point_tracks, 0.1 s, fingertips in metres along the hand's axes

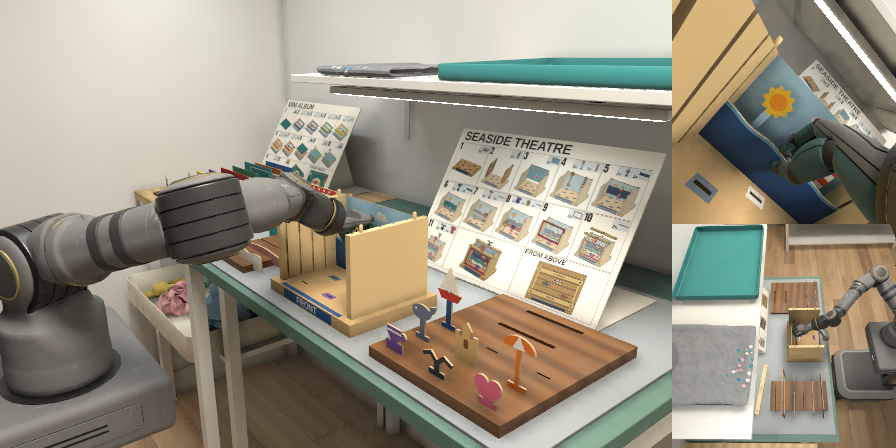R 54 56 1067, 29 83 48, 76 -50 40, 0, tips 12 36 103, 18 46 106, 3 47 105. Base. Camera 445, -2 -96 -29
0: (346.2, 197.8, 1.009)
1: (360.7, 256.3, 1.063)
2: (368.8, 250.6, 1.071)
3 thumb: (0.012, 0.036, 0.103)
4 index: (0.018, 0.046, 0.106)
5 middle: (0.003, 0.047, 0.105)
base: (0.000, 0.000, 0.000)

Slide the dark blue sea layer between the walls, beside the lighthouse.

0: (346.7, 198.4, 1.010)
1: (361.1, 256.9, 1.063)
2: (369.2, 251.1, 1.071)
3 thumb: (0.013, 0.046, 0.099)
4 index: (0.017, 0.039, 0.103)
5 middle: (0.004, 0.043, 0.103)
